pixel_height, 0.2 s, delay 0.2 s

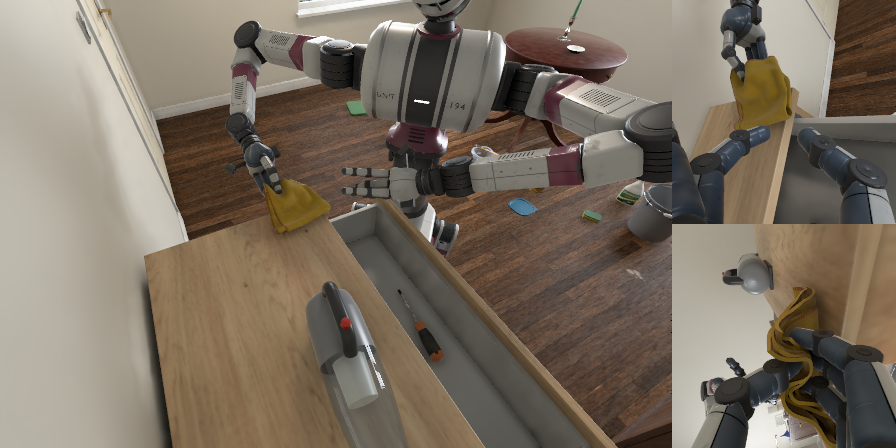R -151 581 680, 51 25 -82, -14 97 21, 0, tips 0 7 140, 23 14 144, 0 25 147, -23 13 144. L 68 563 645, -84 45 31, 55 71 45, 25, tips 0 22 145, 23 -101 131, 0 -20 147, -23 -101 131. Camera 826, 0 73 69, 100 0 0

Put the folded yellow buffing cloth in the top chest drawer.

R283177297536483526500t500508495i500498499m500487497r500498499 L390209258518485491501t500500500i500497497m500500499r500497497
